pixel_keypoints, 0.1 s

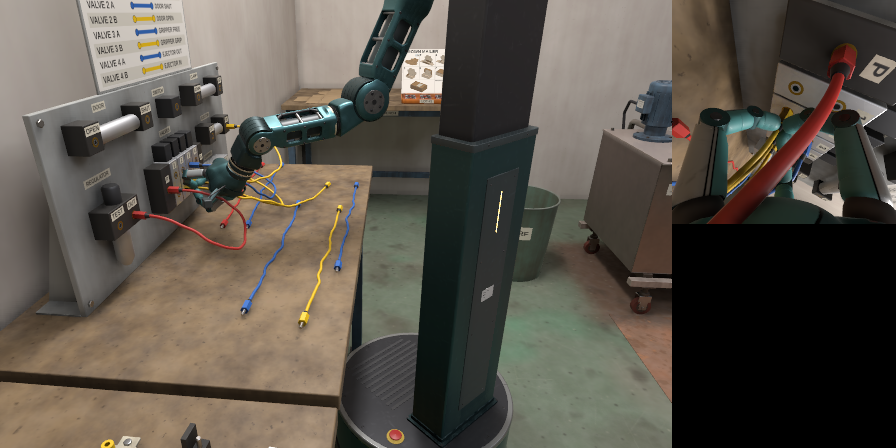R -346 -88 1116, -84 13 53, -21 -97 -9, 7, tips 0 -13 135, 7 4 133, -12 7 135. Base. Camera 1290, -2 -91 -42

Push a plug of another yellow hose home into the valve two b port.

R393430500360459500356428498t500489502i514508504m491505502 B500500500
